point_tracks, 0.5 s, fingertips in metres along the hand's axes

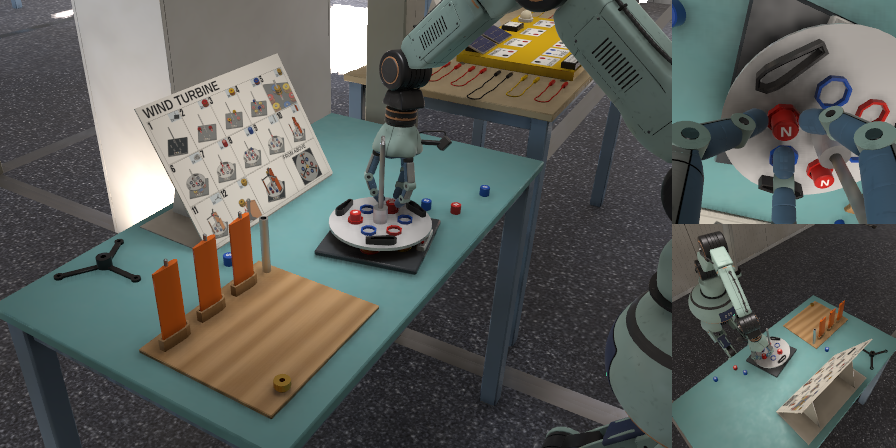R 112 -55 1363, -6 91 40, -50 32 -81, 29, tips 0 -23 147, 19 11 146, -19 11 147. Base. Camera 713, 0 -86 -50
0: (397.6, 137.0, 1.315)
1: (396.9, 191.9, 1.383)
2: (386.3, 198.9, 1.344)
3 thumb: (0.000, -0.023, 0.147)
4 index: (0.019, 0.011, 0.146)
5 middle: (-0.019, 0.011, 0.147)
base: (0.000, 0.000, 0.000)

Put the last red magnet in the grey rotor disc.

0: (410.8, 118.1, 1.326)
1: (409.8, 172.8, 1.396)
2: (399.7, 179.8, 1.357)
